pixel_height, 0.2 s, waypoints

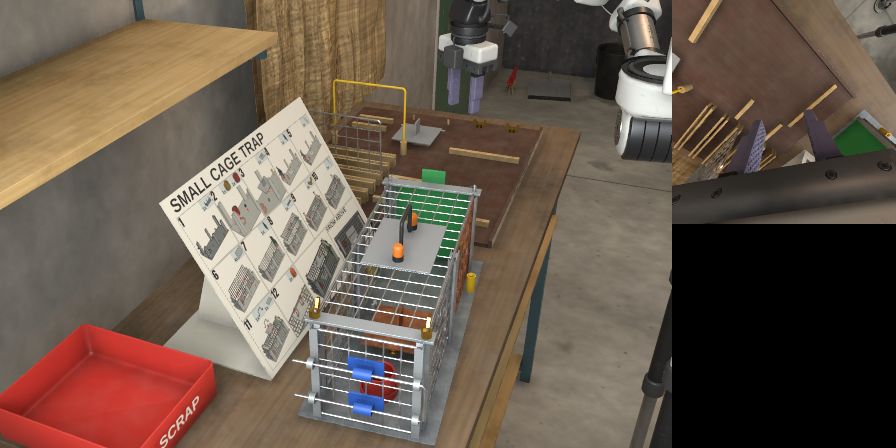R 232 514 1315, 0 100 0, 57 0 -82, 46. Base. Camera 732, -1 51 86, 100 2 0

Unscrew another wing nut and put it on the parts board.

R454102234500509500500
